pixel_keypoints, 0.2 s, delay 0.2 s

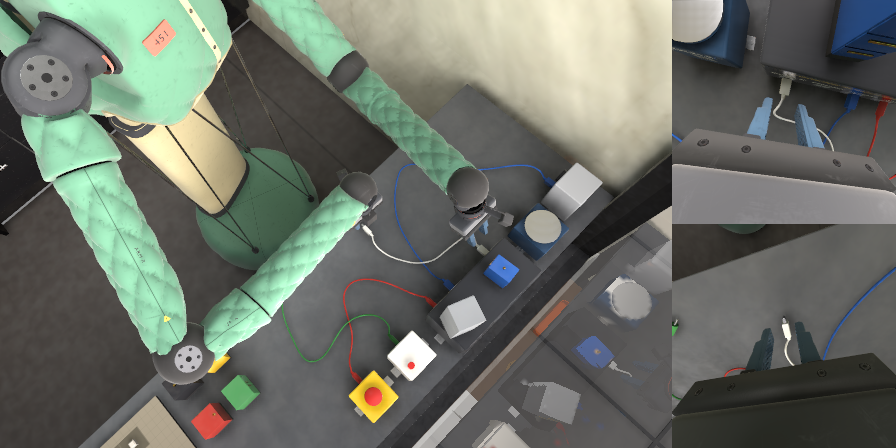R 69 -10 1344, 9 31 95, 74 -65 14, 31. L 352 28 1260, 32 51 80, -72 68 -15, 33. Base. Camera 1336, -9 -31 -95

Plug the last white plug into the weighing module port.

R524477526 L634477500 B500500500
